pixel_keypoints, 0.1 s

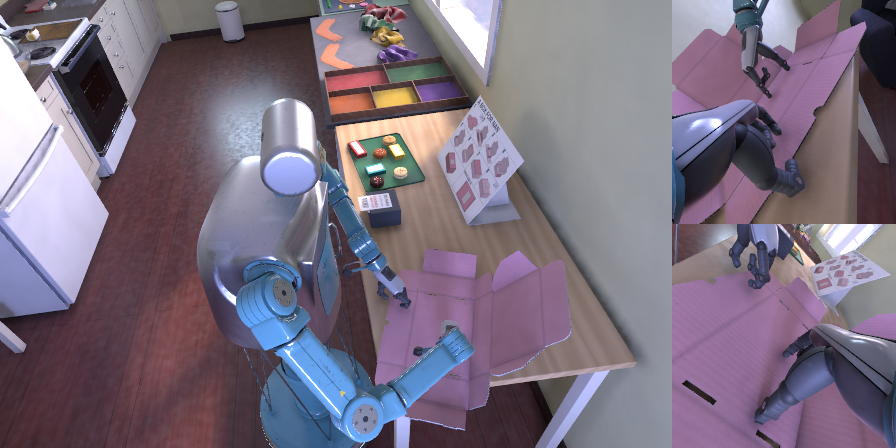R 308 347 1252, 10 70 70, 25 -70 67, 62, tips 14 -9 123, 16 92 127, 6 44 74. L 181 245 1389, 18 75 64, -75 -32 58, 29, tips 16 -16 107, 16 -77 108, 6 -43 75. Base. Camera 1166, -9 -71 -70

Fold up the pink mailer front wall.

R612652507606709504610666509t500497500i500514497m500500500 L554579503552612503565622504t500500500i500500500m500500500 B500500500
